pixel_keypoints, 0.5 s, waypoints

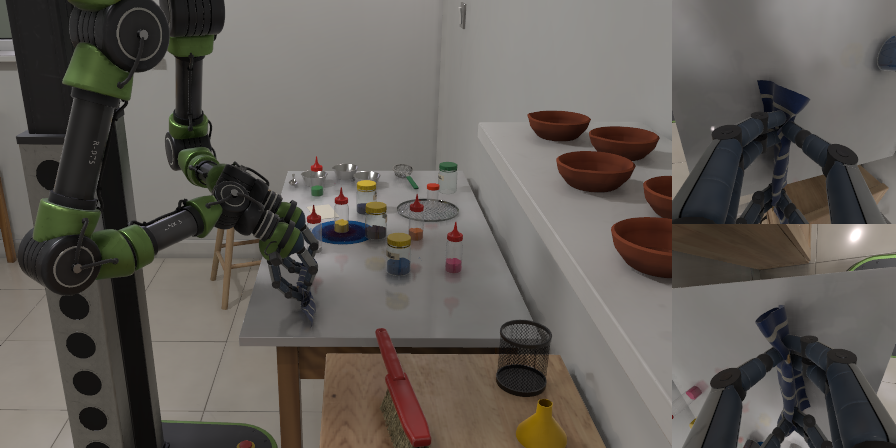R -71 136 1446, 34 87 36, -94 32 12, 0, tips 0 -6 144, 12 8 146, -12 8 146. L -72 92 1556, 35 87 35, 94 -32 -12, 0, tips 0 6 144, 12 -7 145, -12 -7 146. Base. Camera 728, -1 -93 -37

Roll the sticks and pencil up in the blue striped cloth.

R460505494482581494473584494t500504499i500497499m500495498 L464474493484545495474549495t500497499i500502499m500504498 B500500500
